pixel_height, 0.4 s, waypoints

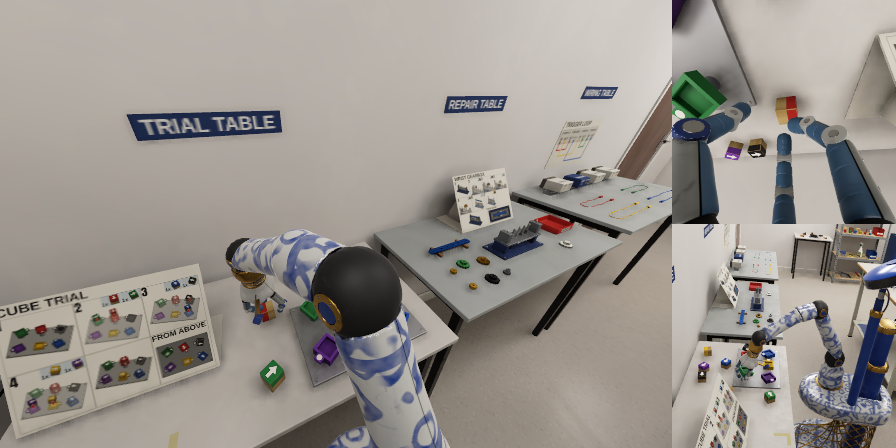R -215 542 459, -7 96 29, -96 -13 23, 35, tips 0 -50 147, 11 7 147, -11 7 146. Base. Camera 677, 0 50 87, 100 0 0

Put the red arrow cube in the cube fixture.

R250325085504518482500t500499499i500500500m500500500 B500500500
